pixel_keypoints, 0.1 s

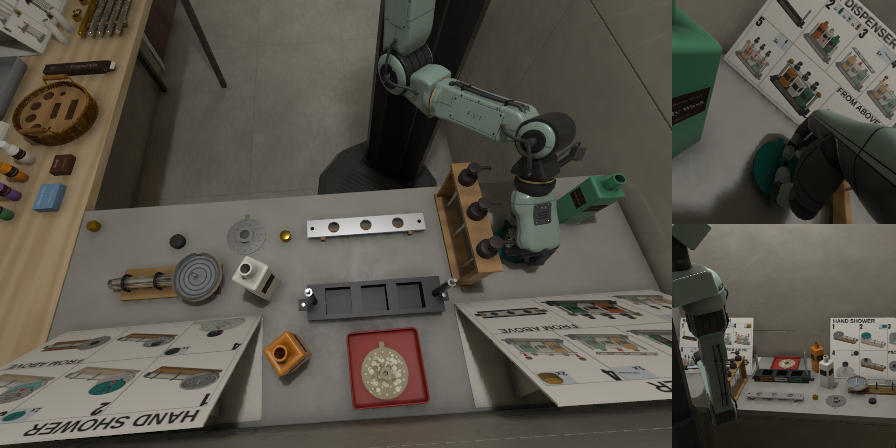R 406 46 682, 3 39 92, 17 90 -39, 6, tips 22 37 128, 24 72 131, 8 52 78, -14 50 71. Base. Camera 1468, -3 -39 -92

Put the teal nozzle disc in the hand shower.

R714493474678519476682532480t501511496i502489495m500501498r500501497 B500500500
